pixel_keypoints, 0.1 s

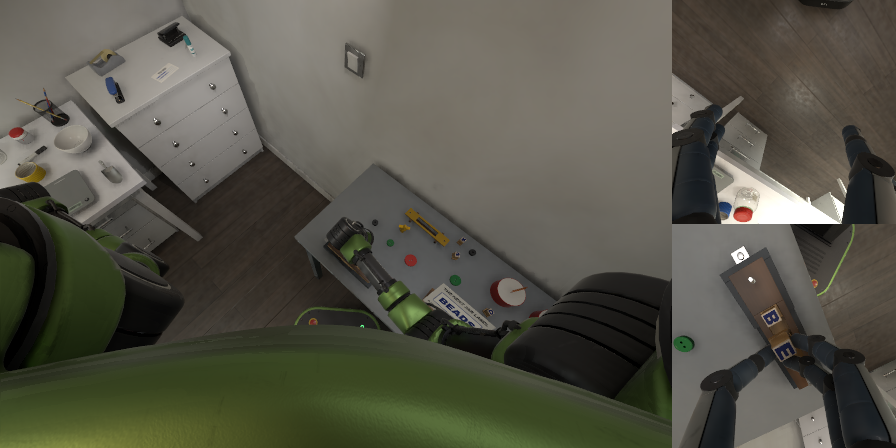R 68 109 962, -8 46 88, -91 33 -26, 9, tips 0 -16 145, 12 15 147, -12 5 145. L -721 99 789, 0 39 92, -8 92 -39, 126, tips 0 75 145, 12 -74 147, -12 -74 147. Base. Camera 1029, 0 -39 -92

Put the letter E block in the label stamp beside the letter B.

R521526505519543504515546508t500504499i500493497m500500500 L218529500246585500267514500 B500500500
